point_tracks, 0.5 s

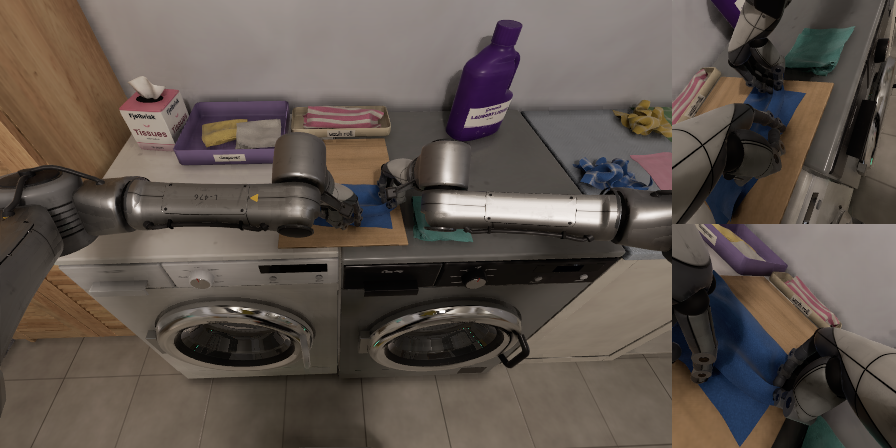R 124 -49 748, -2 60 80, -29 -77 57, 0, tips 18 46 130, 24 62 133, 6 63 133, -11 63 131. L -2 24 672, -11 76 64, -56 48 -68, 0, tips 27 -85 102, 31 -118 131, 5 -44 70, -11 -41 63. Base. Head 0 49. Camera 552, 0 -66 -75
0: (398.1, 162.2, 0.652)
1: (390.5, 204.7, 0.742)
2: (387.2, 198.3, 0.753)
3: (0.018, 0.046, 0.130)
4: (0.024, 0.062, 0.133)
5: (0.006, 0.063, 0.133)
6: (-0.011, 0.063, 0.131)
10: (341.2, 185.9, 0.595)
11: (331.4, 236.9, 0.665)
12: (336.8, 232.0, 0.678)
13: (0.027, -0.085, 0.102)
14: (0.031, -0.118, 0.131)
15: (0.005, -0.044, 0.070)
16: (-0.011, -0.041, 0.063)
base: (0.000, 0.000, 0.000)
head: (0.000, 0.851)

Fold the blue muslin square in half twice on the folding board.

0: (398.3, 161.4, 0.650)
1: (390.6, 204.0, 0.740)
2: (387.2, 197.7, 0.752)
3: (0.018, 0.055, 0.128)
4: (0.023, 0.055, 0.132)
5: (0.006, 0.060, 0.133)
6: (-0.011, 0.060, 0.131)
10: (341.4, 186.3, 0.597)
11: (331.2, 237.3, 0.666)
12: (336.6, 232.4, 0.680)
15: (0.006, -0.043, 0.069)
